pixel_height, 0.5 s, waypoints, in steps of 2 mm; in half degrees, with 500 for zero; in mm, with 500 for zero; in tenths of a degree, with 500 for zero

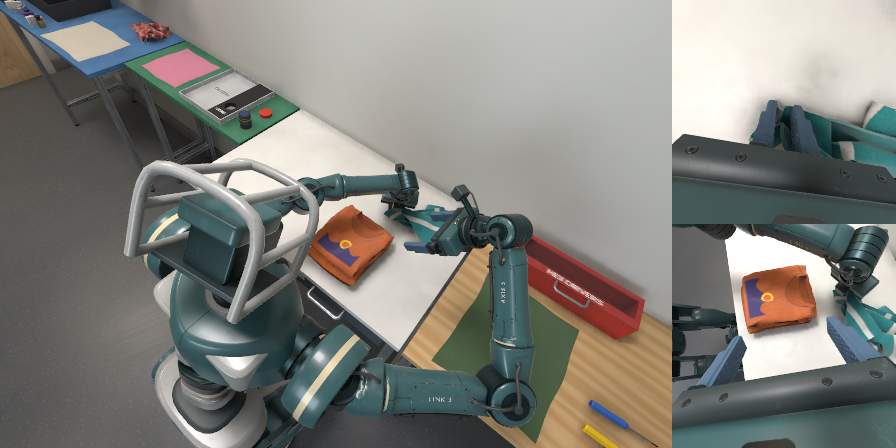R 264 619 462, -46 74 49, 66 -8 74, 100. L 286 872 751, 9 93 37, 98 -2 -20, 19. Base. Camera 1690, 7 80 60, 100 -9 0

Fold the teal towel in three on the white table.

R422230535499500501500 L393206407499501500494 B500500500
